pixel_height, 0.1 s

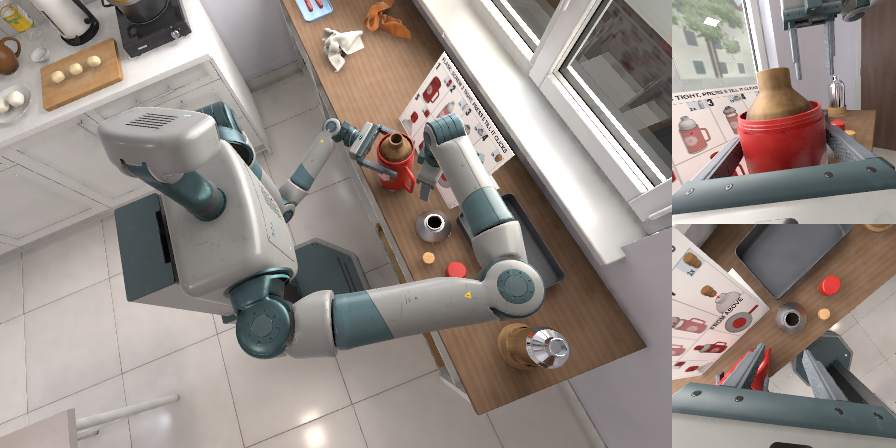R 136 910 414, 0 100 0, -49 0 -87, 70. L 70 1007 561, 87 0 -49, -49 0 -87, 118. Base. Camera 1174, -14 94 32, 99 15 0

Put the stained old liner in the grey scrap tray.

R419165296500500500500 L401157167500500500490 B500500500
